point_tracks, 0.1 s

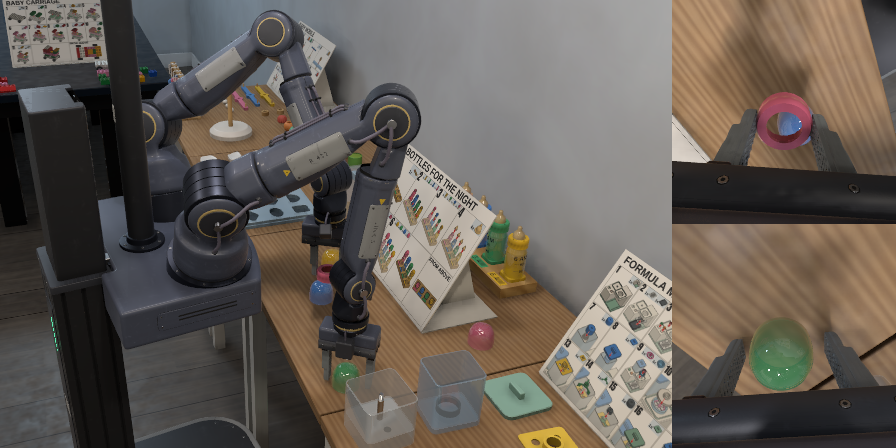R 23 299 1433, -3 88 47, 96 15 -23, 72. L -17 102 1608, -3 88 47, -98 -11 14, 48. Base. Camera 954, 3 -88 -47
0: (349.2, 325.8, 1.377)
1: (324.4, 371.1, 1.444)
2: (369.8, 380.6, 1.423)
10: (328.6, 221.0, 1.552)
11: (312.0, 267.4, 1.613)
12: (342.4, 271.1, 1.604)
base: (0.000, 0.000, 0.000)

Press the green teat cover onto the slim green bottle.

0: (349.1, 325.6, 1.377)
1: (330.4, 372.3, 1.441)
2: (363.5, 379.2, 1.425)
10: (328.4, 220.9, 1.552)
11: (313.7, 267.6, 1.613)
12: (340.5, 270.8, 1.604)
